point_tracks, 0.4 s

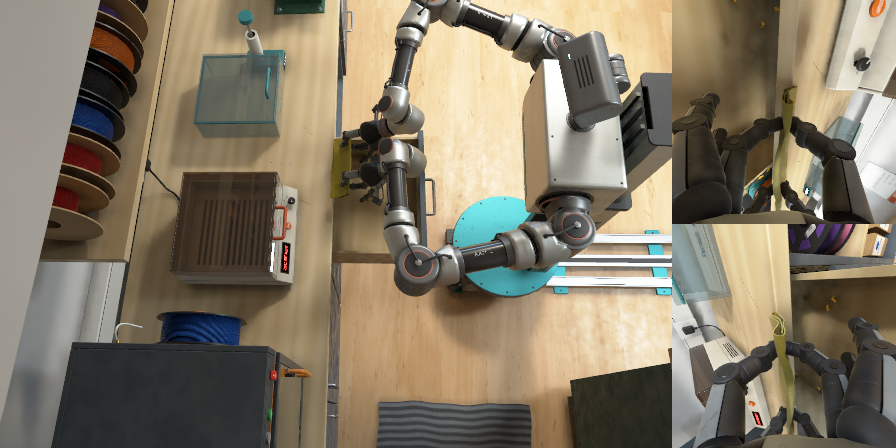R 33 -243 1594, -72 22 66, 70 27 67, 0, tips 0 -12 143, 23 77 145, 0 5 143, -23 78 145. L 31 -118 1546, -72 22 66, -70 -27 -67, 0, tips 0 12 143, 23 -78 145, 0 -5 143, -23 -78 145. Base. Camera 2313, -7 -35 -94
0: (375.6, 131.1, 1.515)
1: (343.6, 143.2, 1.587)
2: (348.0, 145.5, 1.600)
3: (0.000, -0.012, 0.143)
4: (0.023, 0.077, 0.145)
5: (0.000, 0.005, 0.143)
6: (-0.023, 0.078, 0.145)
10: (376.1, 172.3, 1.467)
11: (343.1, 182.7, 1.539)
12: (347.6, 184.9, 1.553)
13: (0.000, 0.012, 0.143)
14: (0.023, -0.078, 0.145)
15: (0.000, -0.005, 0.143)
16: (-0.023, -0.078, 0.145)
base: (0.000, 0.000, 0.000)

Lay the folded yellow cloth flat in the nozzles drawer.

0: (385.6, 144.2, 1.496)
1: (357.3, 158.2, 1.583)
2: (362.4, 160.1, 1.594)
3: (0.000, 0.015, 0.128)
4: (0.023, 0.078, 0.145)
5: (0.000, -0.029, 0.117)
10: (386.5, 186.0, 1.448)
11: (357.3, 198.0, 1.534)
12: (362.6, 199.7, 1.545)
13: (0.000, -0.015, 0.127)
15: (0.000, 0.032, 0.115)
16: (-0.023, -0.077, 0.145)
